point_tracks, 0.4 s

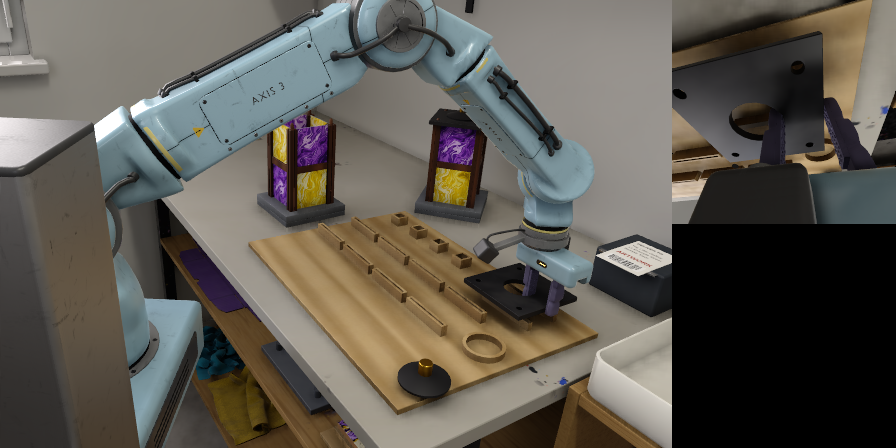R 296 106 880, -2 91 41, 48 37 -79, 34. Base. Camera 504, 3 -91 -42
0: (544.6, 220.9, 0.831)
1: (517.9, 284.9, 0.902)
2: (544.7, 301.9, 0.859)
base: (0.000, 0.000, 0.000)

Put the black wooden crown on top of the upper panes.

0: (502.0, 174.4, 0.862)
1: (481.2, 240.8, 0.931)
2: (501.6, 252.7, 0.894)
